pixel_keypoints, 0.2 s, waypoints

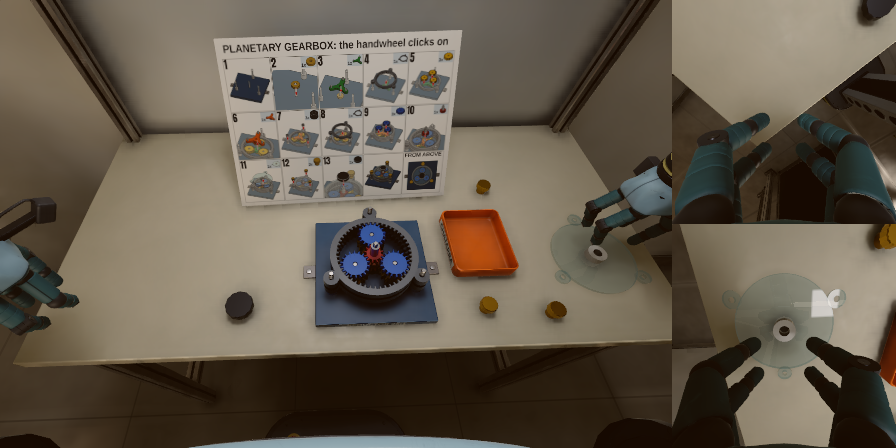R 479 10 567, 0 56 83, -100 0 0, 46, tips 19 -31 131, 19 31 131, -19 31 131, -19 -31 131. L -375 98 423, 0 57 82, 77 52 -36, 28, tips 19 22 131, 19 -23 131, -19 -22 131, -19 21 131. Base. Head -1 56. Camera 539, 0 -56 -83

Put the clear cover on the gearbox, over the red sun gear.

R811462561776523550743523551t500500500i500500500m500500500r500499500 L132544500221630498202593502t500501500i500500500m500500500r500500500 B500500500
